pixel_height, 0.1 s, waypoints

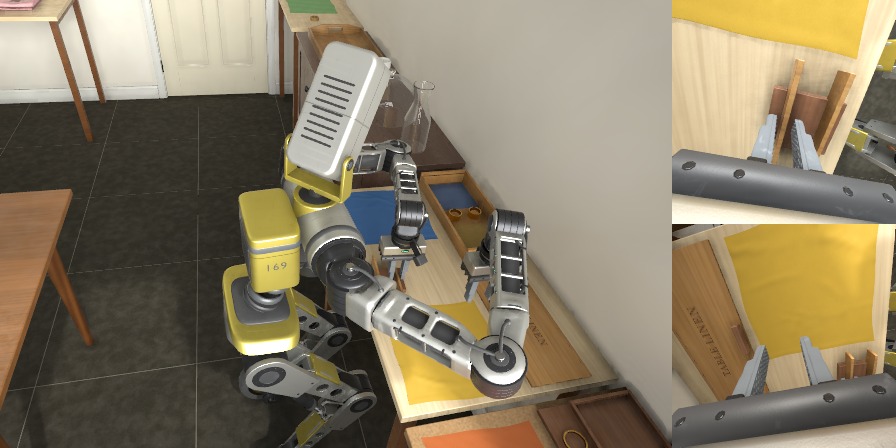R 376 791 701, 0 100 0, -98 0 -20, 40. L 220 900 858, 0 100 0, -99 0 -12, 20. Base. Camera 936, 4 65 76, 100 -6 0

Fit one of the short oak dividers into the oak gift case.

R478294145500501500500 L396273033500499499500 B500500500
